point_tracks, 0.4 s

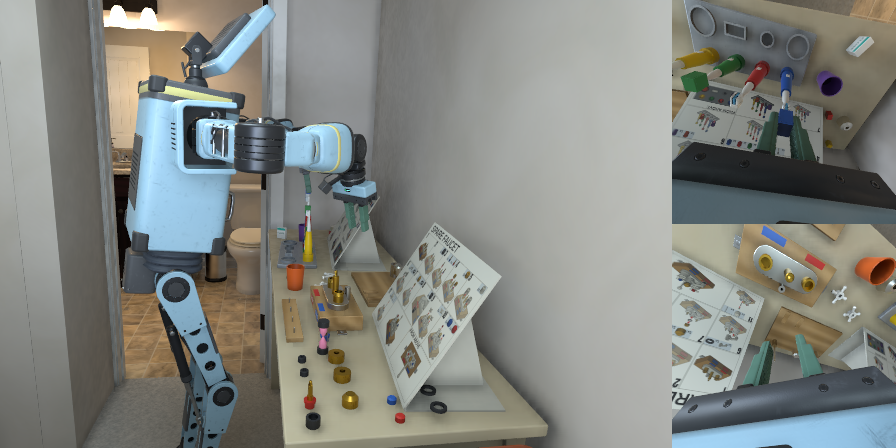R 59 3 1222, 13 91 40, -73 -18 65, 33. L -107 -135 1819, 13 96 24, -7 -23 97, 17. Base. Camera 1317, 4 -97 -22
0: (352.0, 181.0, 1.174)
1: (365.3, 225.9, 1.205)
2: (349.8, 222.2, 1.240)
10: (303.1, 157.9, 1.791)
11: (307.6, 187.7, 1.837)
12: (307.8, 189.1, 1.801)
base: (0.000, 0.000, 0.000)

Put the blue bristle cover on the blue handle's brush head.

0: (351.8, 180.9, 1.174)
1: (365.1, 225.8, 1.205)
2: (349.6, 222.1, 1.240)
10: (302.9, 160.8, 1.794)
11: (307.4, 190.8, 1.832)
12: (307.5, 191.6, 1.812)
